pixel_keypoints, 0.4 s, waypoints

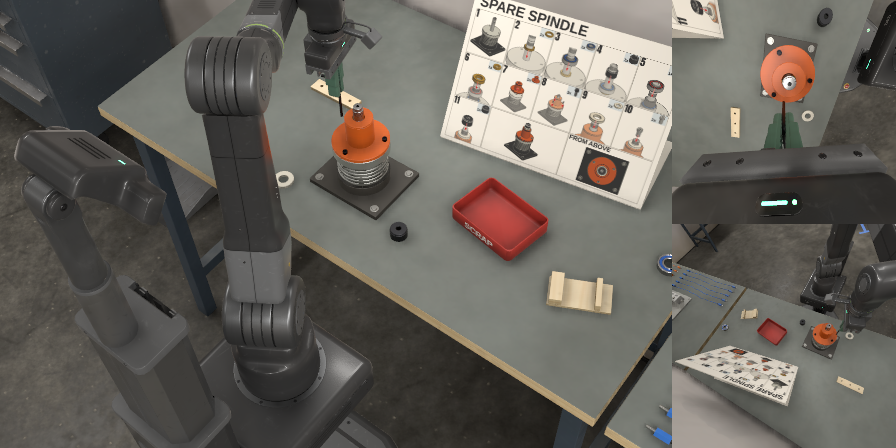R 0 -250 1637, 10 62 78, -43 73 -53, 4. Base. Camera 1349, -9 -62 -78

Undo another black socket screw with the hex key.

R486224494498299491488303497 B500500500
